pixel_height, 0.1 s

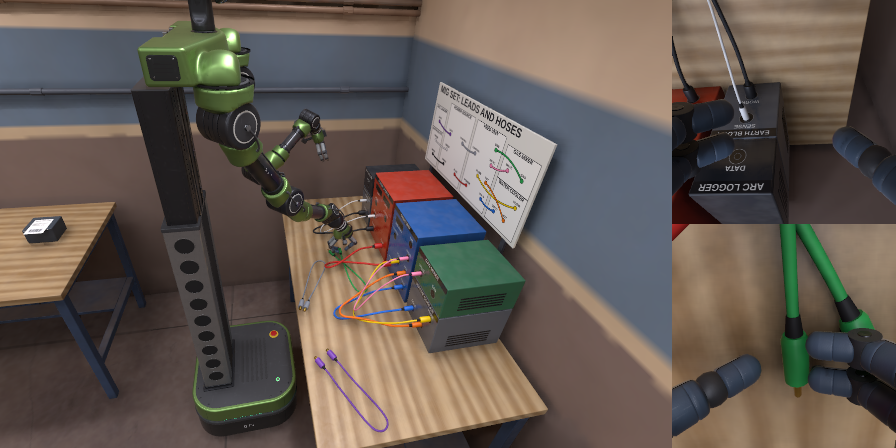R 72 1050 1317, -1 100 6, -98 0 -19, 26, tips 0 -22 130, 12 21 131, -12 21 131. L -21 730 1671, 35 94 0, -1 0 100, 60, tips 0 39 137, 12 -38 138, -12 -38 138. Base. Camera 1061, 2 56 83, 100 -4 0

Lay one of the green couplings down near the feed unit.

R341250010500505500499t500500500i500500499m500499500 L324156331500500500499t500499500i500501500m500501500 B500500500
